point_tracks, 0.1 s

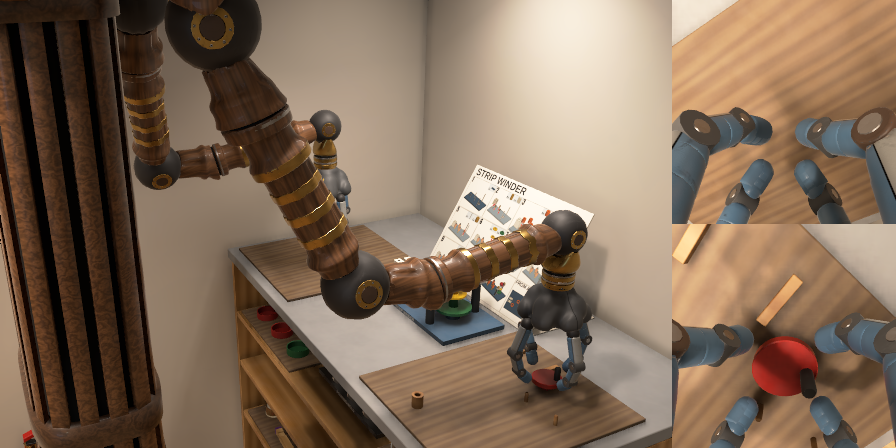R 407 279 1420, 0 93 36, 36 33 -87, 73, tips 0 -46 179, 47 0 179, 0 47 179, -47 0 179. L -25 22 1925, 1 93 36, -75 24 -61, 33, tips 0 26 178, 27 0 179, 0 -26 178, -27 0 179. Base. Camera 826, -1 -93 -36
0: (553.0, 312.5, 1.377)
1: (532.2, 356.2, 1.460)
2: (561.8, 380.7, 1.379)
3: (0.000, -0.046, 0.179)
4: (0.047, 0.000, 0.179)
5: (0.000, 0.047, 0.179)
6: (-0.047, 0.000, 0.179)
10: (324.7, 187.9, 1.882)
11: (317.4, 234.2, 1.909)
12: (333.0, 229.1, 1.941)
13: (0.000, 0.026, 0.178)
14: (0.027, 0.000, 0.179)
15: (0.000, -0.026, 0.178)
16: (-0.027, 0.000, 0.179)
base: (0.000, 0.000, 0.000)

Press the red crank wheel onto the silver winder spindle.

0: (552.5, 317.8, 1.379)
1: (533.0, 361.7, 1.461)
2: (560.4, 384.8, 1.385)
3: (0.000, -0.041, 0.179)
4: (0.042, 0.000, 0.179)
5: (0.000, 0.041, 0.179)
6: (-0.042, 0.000, 0.179)
10: (324.7, 187.9, 1.882)
11: (317.4, 234.2, 1.909)
12: (332.9, 229.1, 1.941)
14: (0.027, 0.000, 0.180)
16: (-0.026, 0.000, 0.179)
